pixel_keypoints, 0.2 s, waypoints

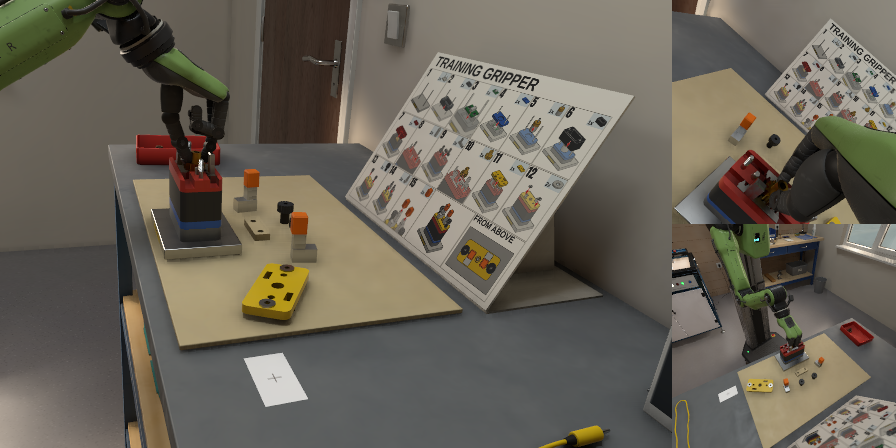R -188 -95 787, -8 94 33, 85 -11 51, 0, tips 16 37 124, 15 61 126, 6 44 66, -10 42 59. Base. Camera 340, 9 -93 -36

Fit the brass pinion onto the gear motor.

R358251498352392500364391497t500505499i501494499m500500500r500500500 B500500500
